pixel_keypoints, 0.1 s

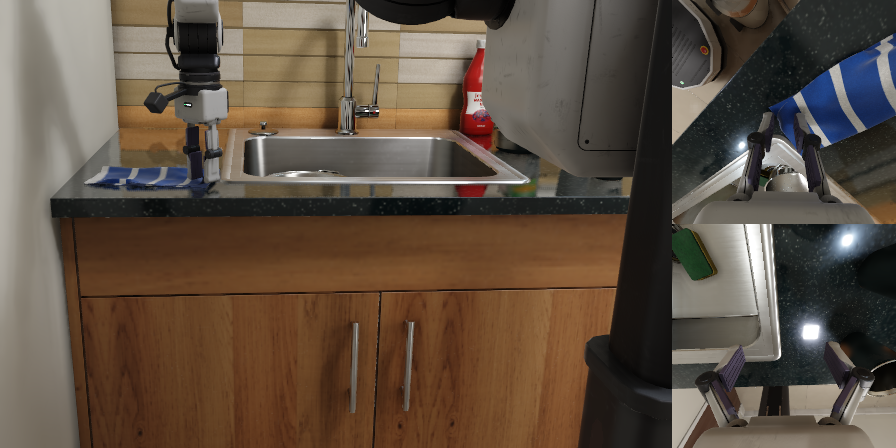R 343 -183 1325, -2 96 30, 99 -1 11, 96. L -215 -86 1184, -2 96 30, -79 -19 58, 26. Camera 469, 3 -95 -30

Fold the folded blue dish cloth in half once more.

R693248500656348500717349500 L367310498360418498379424498
